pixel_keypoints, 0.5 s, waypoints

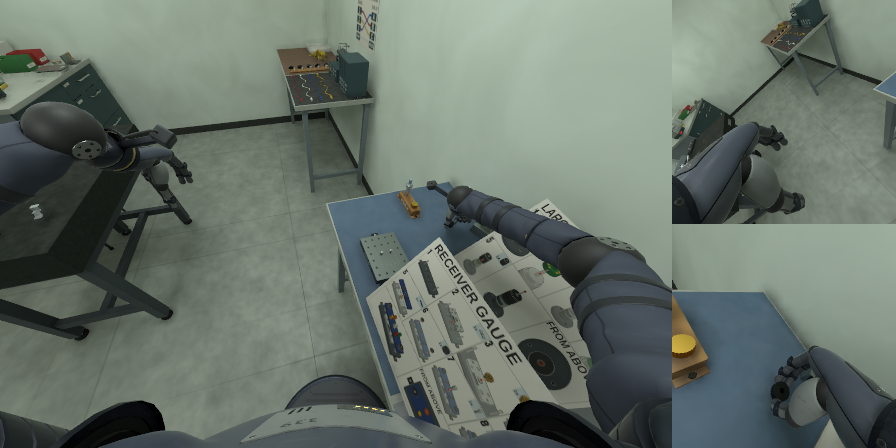R 423 -5 829, 0 65 76, 77 -49 41, 21, tips 15 27 124, 24 63 126, 6 64 125, -10 40 61, -21 40 55. L -360 -77 516, 0 64 76, 17 75 -64, 73, tips 15 -3 125, 24 -91 126, 6 -91 126, -10 -40 66, -21 -39 59. Base. Head 0 50. Camera 678, 0 -64 -77

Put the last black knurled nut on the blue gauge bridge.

R639414363621463380623457377t502517496i498491497m500494498r500501496l500501497 L310377498338470498349430498t500500500i500499500m500499500l500500500 B500500500
